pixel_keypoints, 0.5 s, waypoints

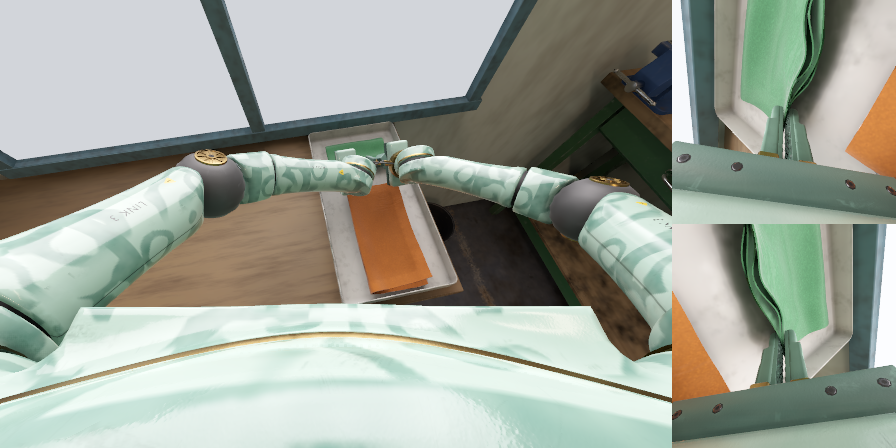R 144 -185 743, -16 -28 95, -15 -94 -30, 5. L 17 -161 732, -12 -28 95, 14 94 30, 5. Base. Head 0 64. Camera 1407, 0 -44 -90

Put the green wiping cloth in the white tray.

R563413503547415502546407506 L512426504505425502504418506 B500500500
